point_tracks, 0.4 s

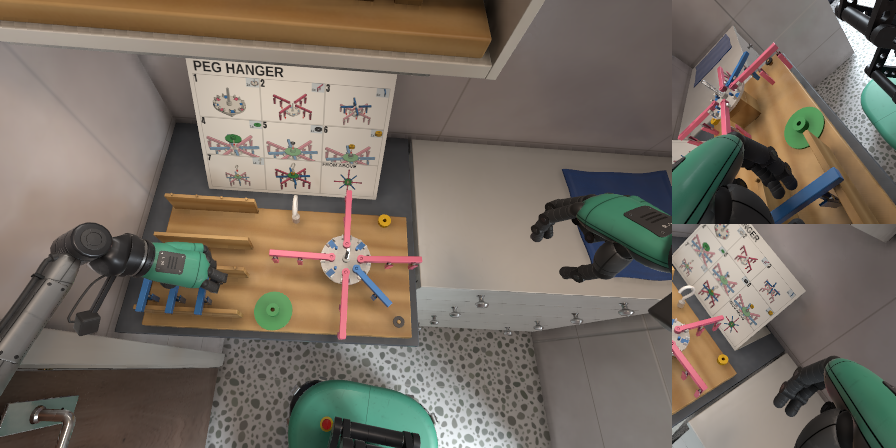R 292 36 438, -5 41 91, -33 -87 37, 40, tips 15 19 124, 23 74 125, 7 74 125, -10 41 66, -22 39 60. L -259 115 639, -6 33 94, -100 -6 -5, 25, tips 15 -27 124, 24 -67 126, 7 -67 125, -10 -40 66, -21 -39 60. Base. Camera 747, 6 -40 -92
0: (635.3, 210.4, 0.328)
1: (569.3, 271.5, 0.427)
2: (542.9, 230.7, 0.449)
3: (0.015, 0.019, 0.124)
4: (0.023, 0.074, 0.125)
5: (0.007, 0.074, 0.125)
6: (-0.010, 0.041, 0.066)
7: (-0.022, 0.039, 0.060)
10: (176.8, 270.0, 0.526)
11: (188.9, 281.9, 0.638)
12: (212.7, 283.1, 0.640)
13: (0.015, -0.027, 0.124)
14: (0.024, -0.067, 0.126)
15: (0.007, -0.067, 0.125)
16: (-0.010, -0.040, 0.066)
17: (-0.021, -0.039, 0.060)
base: (0.000, 0.000, 0.000)

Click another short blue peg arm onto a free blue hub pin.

0: (635.6, 210.5, 0.328)
1: (569.5, 271.5, 0.427)
2: (543.2, 230.8, 0.449)
4: (0.024, 0.074, 0.126)
10: (177.9, 271.3, 0.531)
11: (190.0, 282.8, 0.643)
12: (213.1, 283.9, 0.645)
13: (0.015, -0.028, 0.124)
14: (0.024, -0.065, 0.126)
15: (0.007, -0.065, 0.125)
16: (-0.010, -0.040, 0.065)
